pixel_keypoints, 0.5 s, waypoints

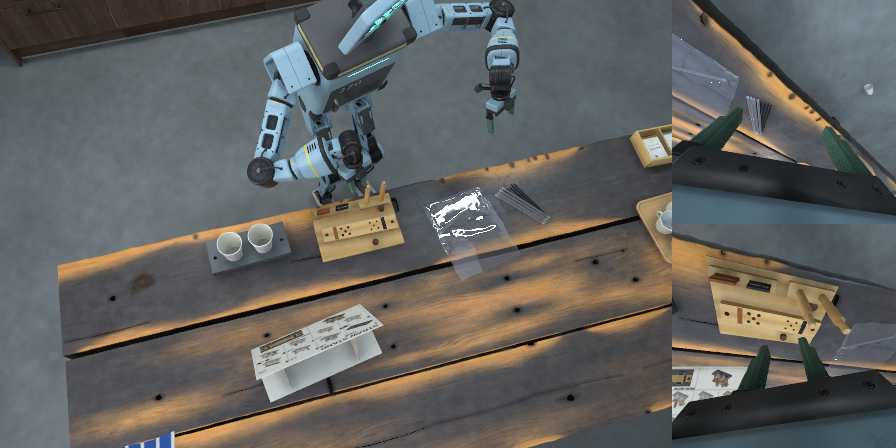R 80 -134 1987, 16 62 77, 78 -56 29, 40. L 615 -385 2073, 24 60 76, 71 -65 29, 110. Base. Camera 2741, 0 -40 -92

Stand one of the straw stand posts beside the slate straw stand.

R528406509526445512538430512 L663307500674329500652360500 B500500500
